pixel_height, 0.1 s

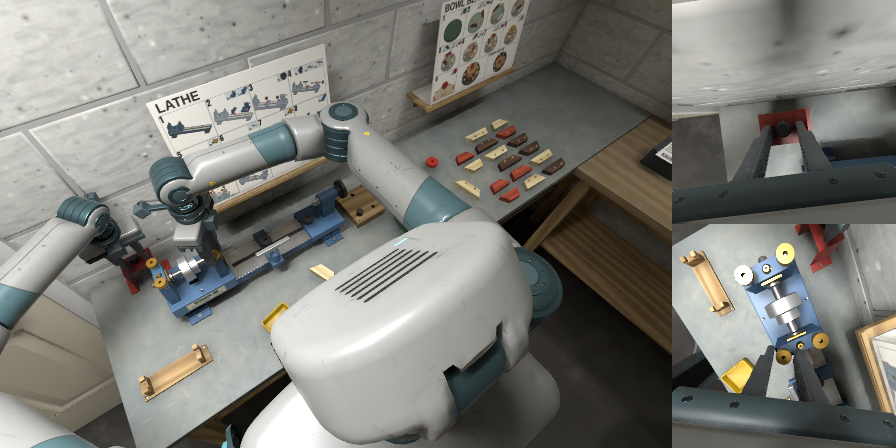R -285 730 423, 0 100 0, -3 0 100, 32. L -527 819 457, -12 98 17, 81 0 59, 41. Base. Camera 926, 1 82 58, 100 -1 0

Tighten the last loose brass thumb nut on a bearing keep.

R212253196500500500468 L133259107500500500500 B500500500
